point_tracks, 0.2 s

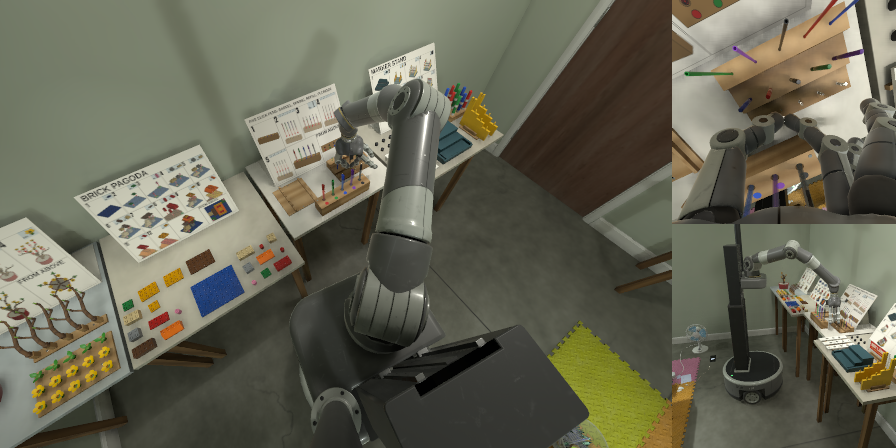R 60 -265 1144, 6 37 93, 99 -14 -1, 0, tips 0 -13 176, 30 105 171, 0 10 178, -30 107 171. Base. Head -25 60. Camera 1706, 0 -50 -87
0: (348.2, 145.4, 1.033)
1: (346.4, 163.4, 1.144)
2: (350.8, 162.7, 1.144)
3: (0.000, -0.013, 0.176)
4: (0.030, 0.105, 0.171)
5: (0.000, 0.010, 0.178)
6: (-0.030, 0.107, 0.171)
base: (0.000, 0.000, 0.000)
head: (-0.436, 1.046)

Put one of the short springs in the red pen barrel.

0: (348.2, 145.5, 1.033)
1: (346.4, 163.4, 1.144)
2: (350.9, 162.7, 1.144)
3: (0.000, -0.008, 0.174)
5: (0.000, 0.003, 0.175)
6: (-0.030, 0.114, 0.166)
